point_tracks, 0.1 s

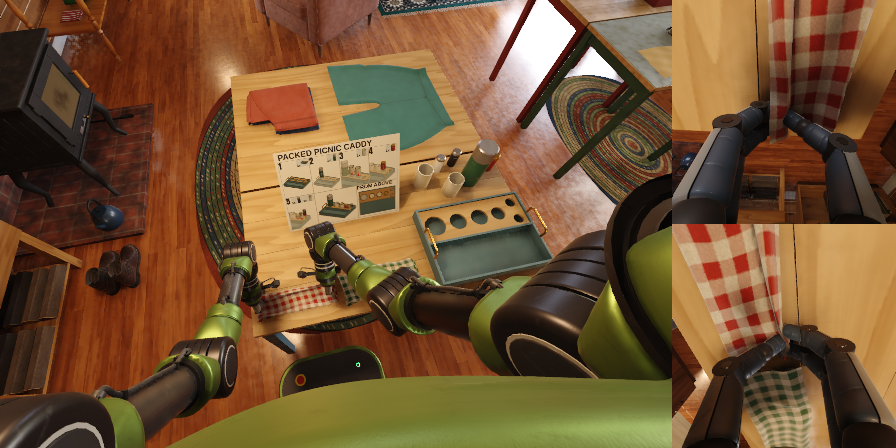R -32 198 1042, -1 45 89, -19 -88 44, 0, tips 0 -6 143, 12 7 145, -12 6 146. L -249 249 1016, 0 46 89, 19 87 -45, 0, tips 0 6 143, 12 -7 145, -12 -7 145. Base. Camera 1814, 0 -46 -89
0: (324.6, 270.6, 0.935)
1: (326.0, 284.7, 1.038)
2: (325.0, 279.0, 1.047)
3: (0.000, -0.006, 0.143)
4: (0.012, 0.007, 0.145)
5: (-0.012, 0.006, 0.146)
10: (250.0, 289.1, 0.909)
11: (259.2, 302.0, 1.011)
12: (258.8, 296.0, 1.020)
13: (0.000, 0.006, 0.143)
14: (0.012, -0.007, 0.145)
15: (-0.012, -0.007, 0.145)
base: (0.000, 0.000, 0.000)

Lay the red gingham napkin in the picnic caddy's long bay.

0: (325.8, 275.5, 0.907)
1: (326.2, 284.8, 1.016)
2: (325.1, 278.8, 1.023)
3: (0.000, 0.003, 0.139)
4: (0.012, 0.000, 0.142)
5: (-0.012, -0.004, 0.141)
10: (248.8, 294.8, 0.881)
11: (258.0, 302.5, 0.990)
12: (257.4, 296.3, 0.997)
13: (0.000, -0.003, 0.138)
14: (0.012, 0.001, 0.142)
15: (-0.012, 0.001, 0.142)
